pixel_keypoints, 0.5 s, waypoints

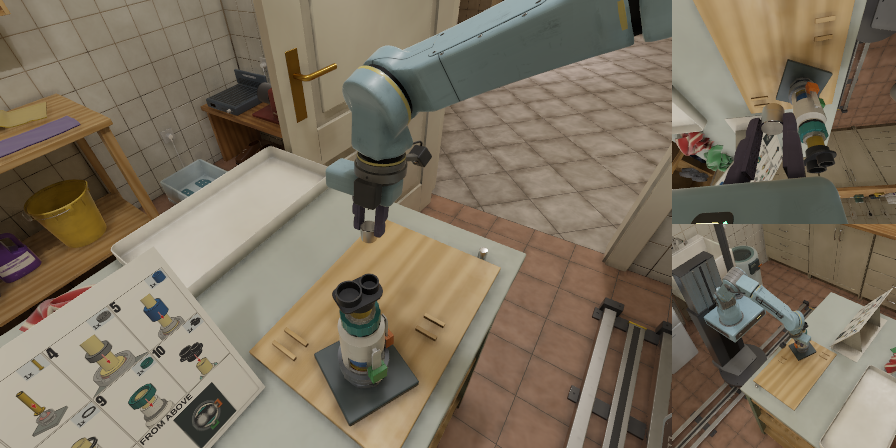R 60 4 522, 1 80 60, 83 33 -46, 24. Camera 603, -9 -73 -68

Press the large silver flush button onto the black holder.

R535386229521516274532530282
